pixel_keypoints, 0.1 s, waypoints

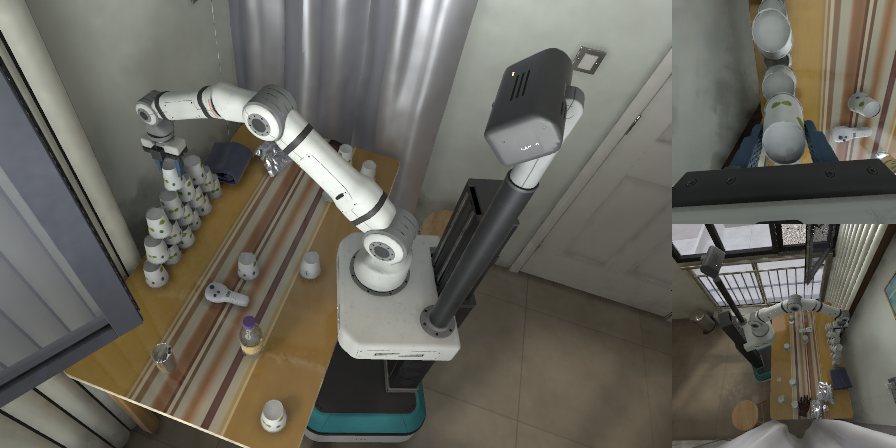R -488 -161 1327, -9 62 78, 95 28 -11, 49. Base. Camera 1297, 9 -61 -79

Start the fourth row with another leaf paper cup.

R327376508326418508344426508 B499500500
